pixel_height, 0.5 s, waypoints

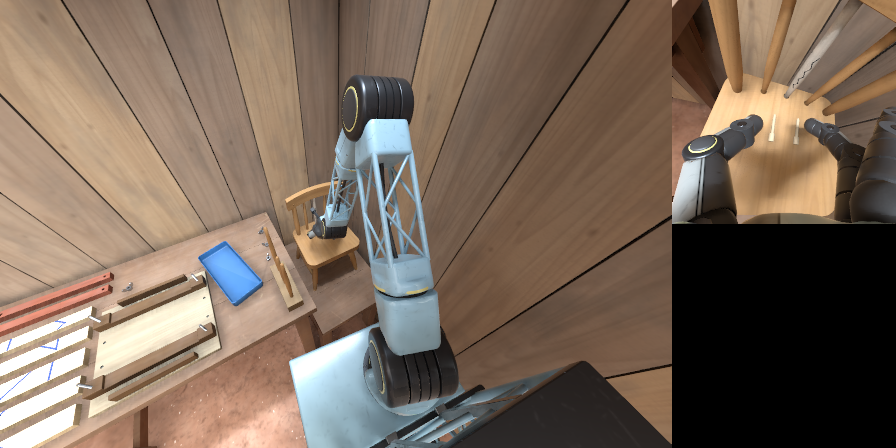R -77 812 743, -25 70 67, 78 -26 56, 56, tips 0 -41 176, 30 123 158, 0 38 178, -30 122 159. Camera 1161, 0 73 68, 100 0 0

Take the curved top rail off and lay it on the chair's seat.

R317217399558474494515t500493500i500502498m500507500r500501499
